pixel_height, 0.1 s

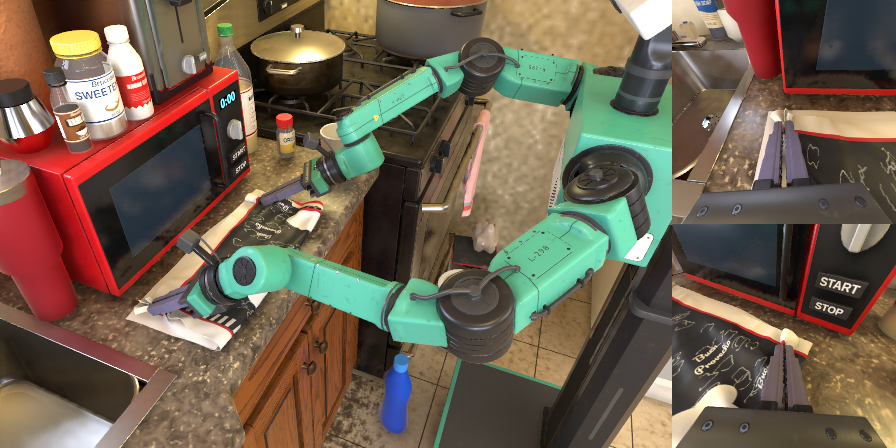R -145 605 847, -89 47 -2, -2 0 100, 2. L -291 604 543, -81 56 20, 24 0 97, 4. Camera 622, 0 62 78, 100 0 0

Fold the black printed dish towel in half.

R266197016500500499510 L156305018500500500508
